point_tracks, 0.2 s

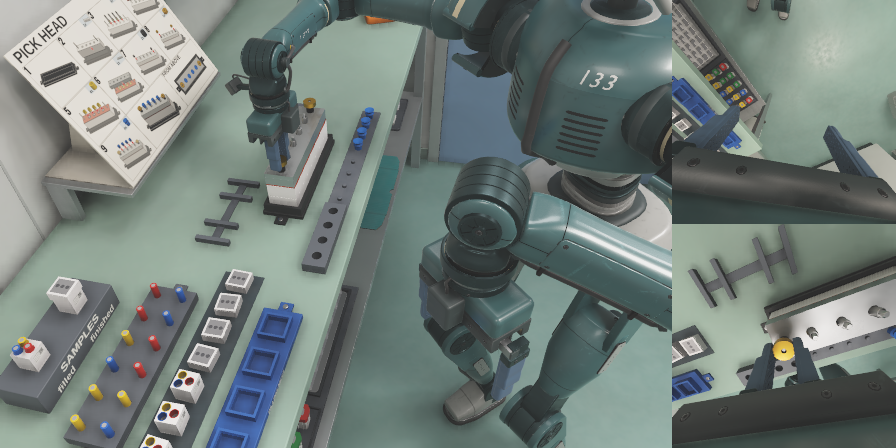R -106 -122 1132, 5 71 70, 37 -67 65, 24. L 138 130 649, 6 71 70, 51 59 -63, 110. Base. Camera 822, -6 -71 -70
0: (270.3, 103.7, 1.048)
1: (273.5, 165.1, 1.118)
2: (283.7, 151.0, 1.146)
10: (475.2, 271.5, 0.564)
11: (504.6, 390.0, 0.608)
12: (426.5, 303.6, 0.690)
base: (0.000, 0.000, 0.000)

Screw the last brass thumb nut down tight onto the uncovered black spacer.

0: (269.2, 103.8, 1.048)
1: (271.1, 161.9, 1.125)
2: (285.0, 154.3, 1.139)
10: (475.3, 271.7, 0.564)
11: (504.8, 390.2, 0.608)
12: (426.7, 303.7, 0.690)
